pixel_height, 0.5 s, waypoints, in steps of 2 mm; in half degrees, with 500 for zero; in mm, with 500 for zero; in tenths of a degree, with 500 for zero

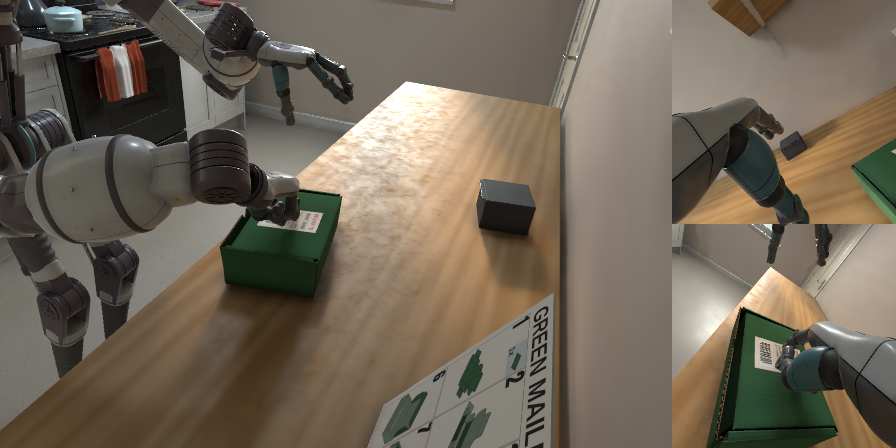R -73 482 741, 11 98 16, 53 -19 83, 0, tips 44 95 117, 40 135 150, 7 50 80. L -19 333 1027, 48 86 -14, -84 50 22, 119, tips 21 13 152, 30 -128 154, 6 -130 155. Base. Camera 1416, 4 52 85, 100 -7 0

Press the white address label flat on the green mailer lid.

R296237466500500500500t500500500i500500500m501499500 L316106541t500500500i500498500m500500500 B500500500
